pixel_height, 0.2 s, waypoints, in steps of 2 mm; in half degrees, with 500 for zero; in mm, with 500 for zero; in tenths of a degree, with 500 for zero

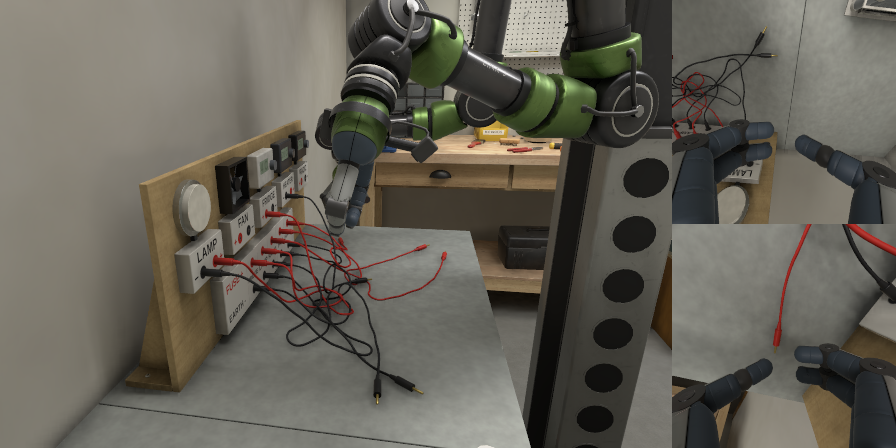R 11 366 1137, -18 98 7, -91 -14 -39, 21, tips 0 -20 130, 12 18 130, -12 18 130. L -1 177 494, -22 97 4, -18 0 -98, 20, tips 0 19 129, 12 -18 130, -12 -18 130. Base. Camera 1252, -1 33 95, 100 2 0

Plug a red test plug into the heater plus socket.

R342221433500514497500t500500500i500500500m500500500 L337229537t500500500i500499500m500499500 B500500500
